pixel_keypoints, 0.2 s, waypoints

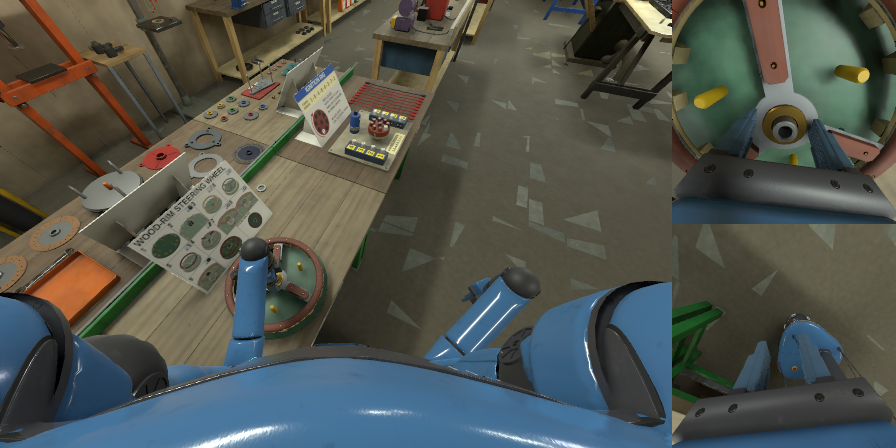R 437 264 722, 0 56 83, 35 78 -52, 40. L -224 197 807, 0 55 83, -23 -81 54, 71. Base. Camera 848, 0 -55 -83

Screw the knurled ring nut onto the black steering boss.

R656605500 L427558487435561489437596488 B500500500
